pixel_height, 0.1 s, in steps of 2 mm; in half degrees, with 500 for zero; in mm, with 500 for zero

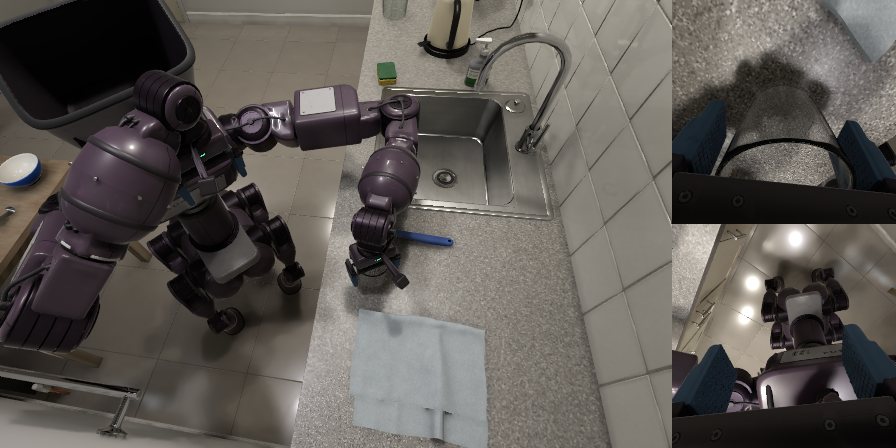R -252 485 412, 0 100 0, -81 0 -59, 94. L 42 788 369, 4 100 -9, -93 0 -37, 94. Camera 1749, -5 84 54, 100 6 0

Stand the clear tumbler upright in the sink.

R212179632 L372269480500500500474
